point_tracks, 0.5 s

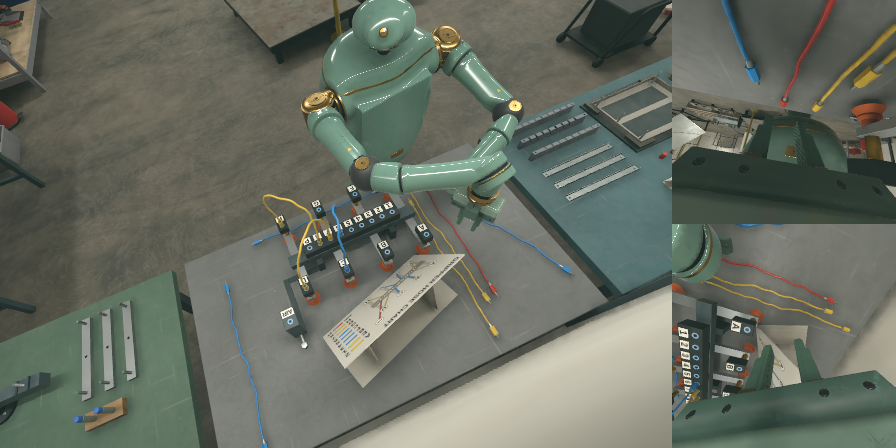R 358 -3 886, 8 54 84, 81 46 -37, 30. L 344 -178 1207, -16 -22 96, -93 37 -7, 30. Base. Camera 1087, -13 -48 -87
0: (479.1, 195.0, 0.785)
1: (457.7, 217.8, 0.895)
2: (475.1, 226.2, 0.876)
10: (442.9, 178.1, 1.092)
11: (421.3, 177.6, 1.206)
12: (433.4, 172.8, 1.209)
base: (0.000, 0.000, 0.000)

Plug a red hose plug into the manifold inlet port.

0: (479.3, 195.2, 0.787)
1: (457.9, 218.1, 0.896)
2: (475.4, 226.3, 0.878)
10: (442.0, 178.5, 1.100)
11: (420.7, 178.1, 1.214)
12: (432.7, 173.3, 1.217)
base: (0.000, 0.000, 0.001)
